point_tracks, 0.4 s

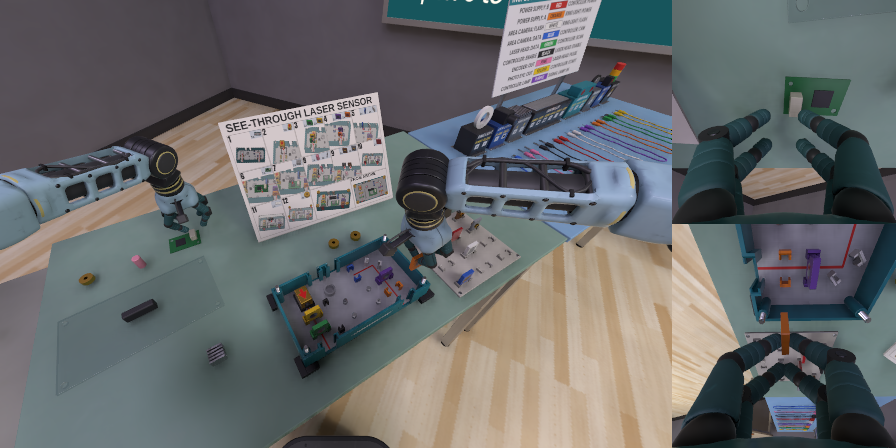R 184 57 541, 29 52 80, -50 -63 59, 2, tips 19 -8 131, 19 11 131, -19 6 130, -19 -5 130. L -378 -10 695, -10 53 84, -87 36 -33, 28, tips 18 22 131, 19 -22 131, -19 -21 131, -19 22 131. Base. Head 0 47. Camera 548, 0 -68 -73
0: (423.8, 219.9, 0.445)
1: (428.8, 254.8, 0.534)
2: (421.3, 247.3, 0.547)
3: (0.019, -0.008, 0.131)
4: (0.019, 0.011, 0.131)
5: (-0.019, 0.006, 0.130)
6: (-0.019, -0.005, 0.130)
10: (172.1, 189.9, 0.594)
11: (181.5, 222.3, 0.687)
12: (200.6, 215.9, 0.703)
13: (0.018, 0.022, 0.131)
14: (0.019, -0.022, 0.131)
15: (-0.019, -0.021, 0.131)
16: (-0.019, 0.022, 0.131)
base: (0.000, 0.000, 0.000)
head: (0.001, 0.820)

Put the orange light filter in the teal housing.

0: (398.6, 245.9, 0.457)
1: (405.7, 274.9, 0.549)
2: (399.6, 267.7, 0.561)
3: (0.019, 0.006, 0.124)
4: (0.019, -0.011, 0.120)
5: (-0.019, -0.011, 0.120)
6: (-0.019, 0.011, 0.120)
10: (172.0, 190.0, 0.594)
11: (181.5, 222.3, 0.687)
12: (200.5, 215.9, 0.703)
13: (0.018, 0.022, 0.132)
15: (-0.019, -0.022, 0.131)
head: (0.002, 0.820)
